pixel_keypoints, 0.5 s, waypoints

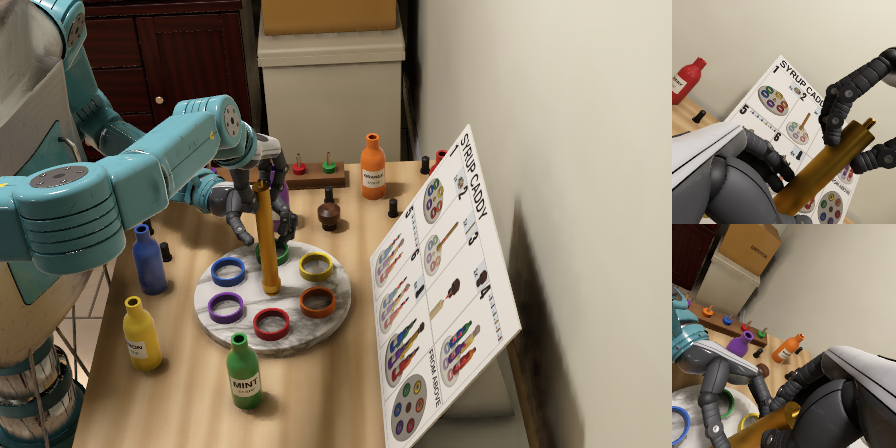R -111 -39 1332, 3 76 64, 52 -56 64, 17, tips 14 31 124, 22 62 125, 5 64 125. L -107 16 1383, 28 65 -71, -96 20 -19, 36, tips 15 -21 124, 21 -72 125, 4 -72 125. Base. Camera 1026, -4 -77 -64

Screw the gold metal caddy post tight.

R416355501418461506431453495t506519494i498489496m500494497 L413442500409520500448508500t500500500i500500500m500500500 B499500500
